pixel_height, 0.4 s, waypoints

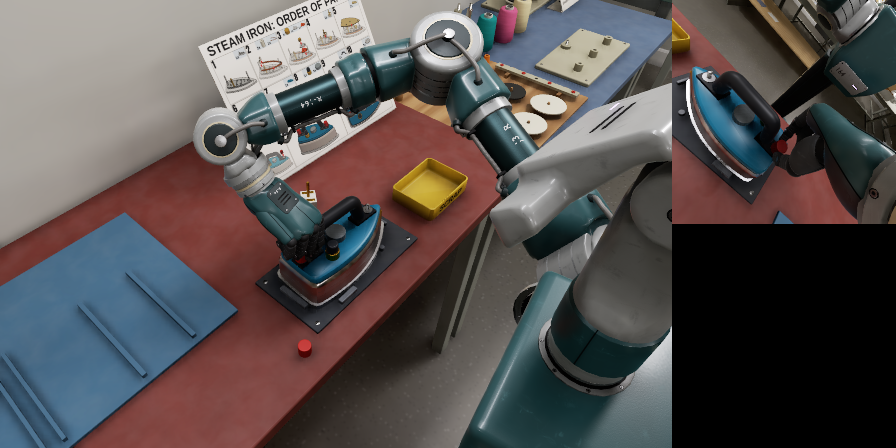R -56 603 514, 0 100 0, 88 0 -47, 6, tips 14 33 124, 15 63 125, 7 45 63, -10 42 56, -22 42 51. Base. Camera 707, 0 72 69, 100 0 0

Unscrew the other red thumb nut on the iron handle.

R299249104500468500494t501511497i502488497m500500501r500501499l500500500 B500500500
